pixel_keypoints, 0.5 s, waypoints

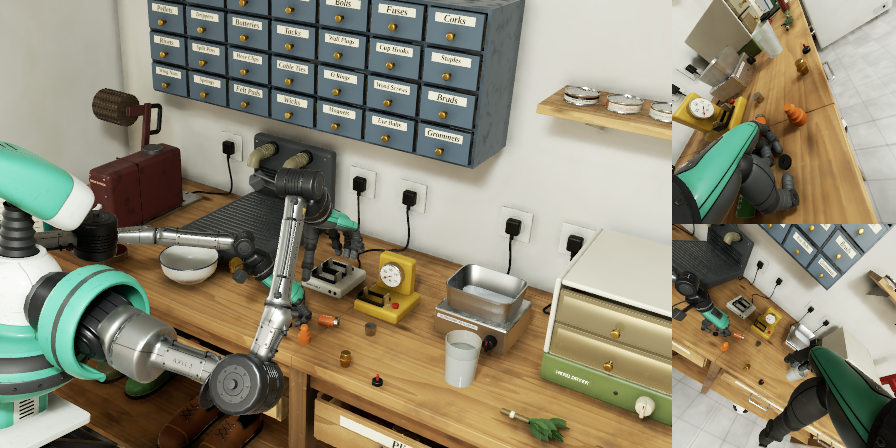R -21 71 1444, -4 90 43, 54 -34 76, 96, tips 15 -12 123, 21 106 124, 4 106 125, -13 107 122, -28 104 102. L -115 240 1855, -4 90 43, -98 -11 15, 19, tips 17 -23 107, 17 -71 108, 6 -43 74, -10 -40 66, -21 -39 60. Camera 1018, 3 -90 -43

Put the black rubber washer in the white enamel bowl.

R489467500 L452586501444650500457654501t500500500i500501500m500500500l501500500
